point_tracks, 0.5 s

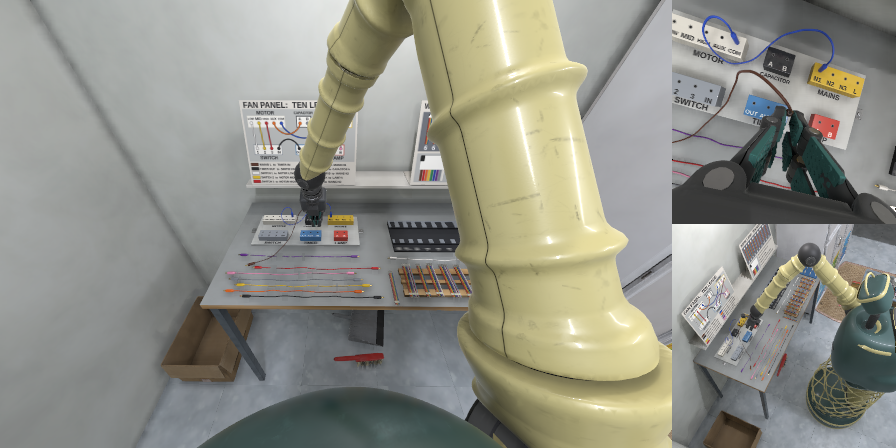R -72 -19 821, 0 52 86, 100 0 0, 8. Base. Head -18 40. Camera 638, 0 -77 -64
0: (312.5, 197.8, 0.718)
1: (311.6, 217.8, 0.821)
2: (319.3, 217.8, 0.821)
base: (0.000, 0.000, 0.000)
head: (-0.315, 0.699)

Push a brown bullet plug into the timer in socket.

0: (312.5, 197.7, 0.718)
1: (312.7, 217.8, 0.821)
2: (318.2, 217.8, 0.820)
